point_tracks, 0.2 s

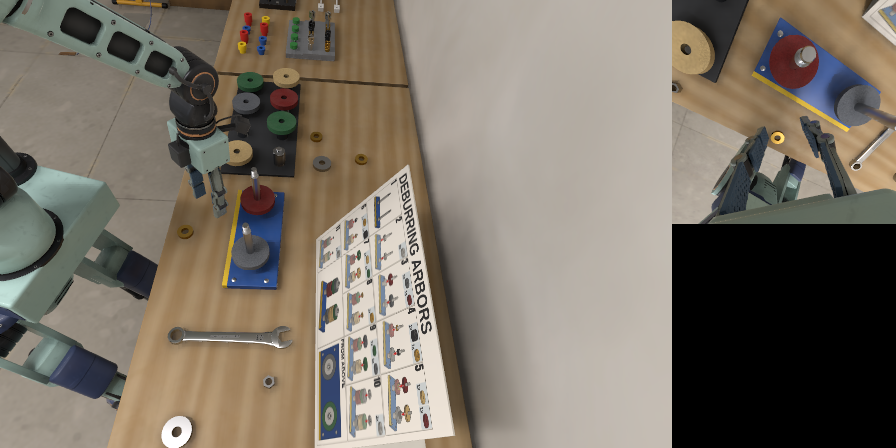R -264 -53 800, -15 61 78, 72 61 -33, 58. Base. Camera 758, 9 -55 -83
0: (200.7, 154.3, 0.706)
1: (196.6, 186.5, 0.813)
2: (219.6, 208.4, 0.787)
base: (0.000, 0.000, 0.000)

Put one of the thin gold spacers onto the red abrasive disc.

0: (180.5, 162.9, 0.709)
1: (175.9, 195.5, 0.812)
2: (198.2, 217.6, 0.786)
